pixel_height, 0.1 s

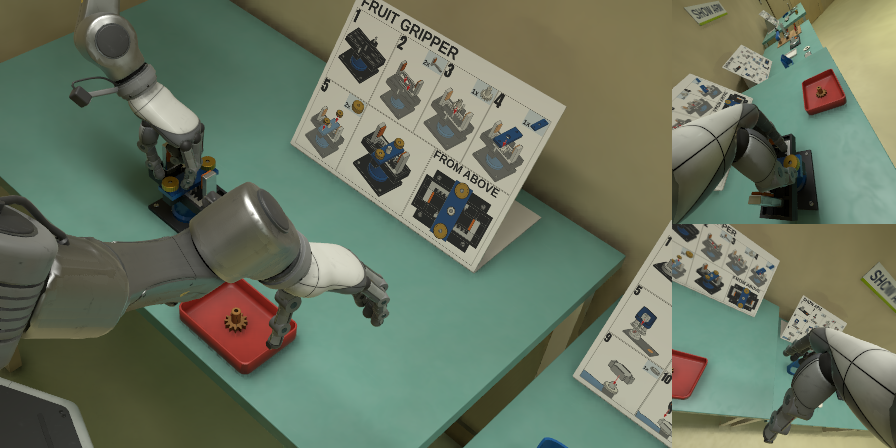R 55 876 722, 0 100 0, 89 0 46, 104, tips 9 -10 133, 25 112 135, 7 113 135, -11 113 131. L -168 1023 1111, -1 100 -2, -93 0 37, 16, tips 15 -28 134, 16 -74 136, 7 -47 80, -11 -43 71. Base. Camera 1132, 6 70 71, 100 -9 0

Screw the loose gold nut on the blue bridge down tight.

R318316256t500500500 L170175107501448499500t500500500i500500500m500500500r500500500 B500500500
